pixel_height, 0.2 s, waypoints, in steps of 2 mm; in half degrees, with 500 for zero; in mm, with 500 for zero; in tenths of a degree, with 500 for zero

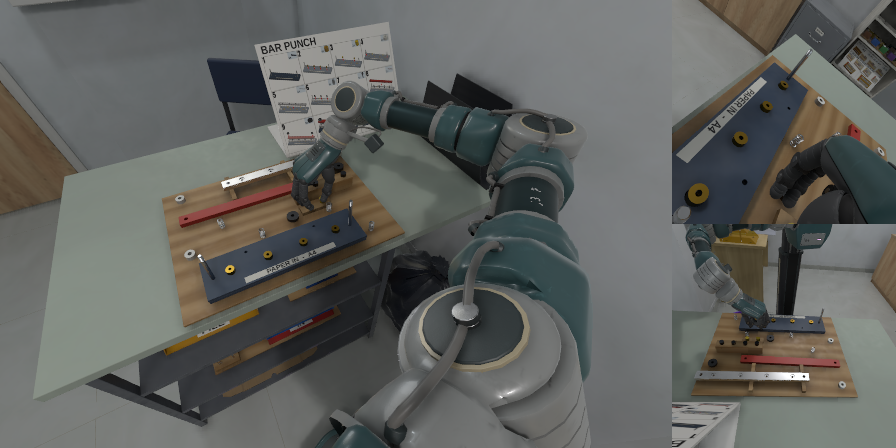R -46 480 482, 1 100 -3, -87 0 -50, 21, tips 15 29 124, 23 65 125, 7 65 126, -10 40 65, -21 39 59. Base. Camera 1348, 0 76 65, 100 0 0

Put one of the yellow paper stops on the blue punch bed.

R322190427503512502499t500499500i500501500m500500500r500500500l500500501 B501500500
